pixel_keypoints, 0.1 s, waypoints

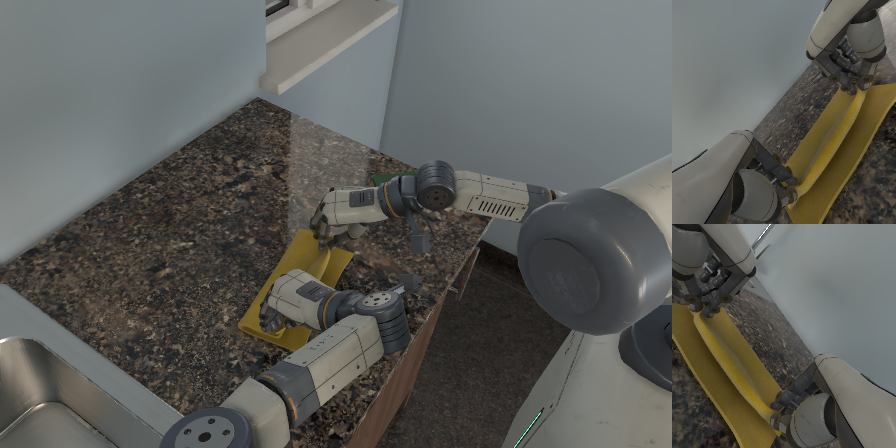R -18 32 950, -39 55 74, -92 -26 -29, 0, tips 15 37 124, 22 50 126, 5 50 125, -12 47 121, -28 49 110. L -75 142 832, -39 55 74, 63 74 -22, 0, tips 15 -39 124, 22 -52 126, 2 -49 125, -12 -47 122, -28 -49 110. Camera 731, 8 -70 -71

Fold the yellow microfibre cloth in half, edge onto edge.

R517467499494528499484524500t505541478i496475487m500489493r500501500l500501500 L477581500454646500446631501t506460477i496527487m503510494r500500500l500500500
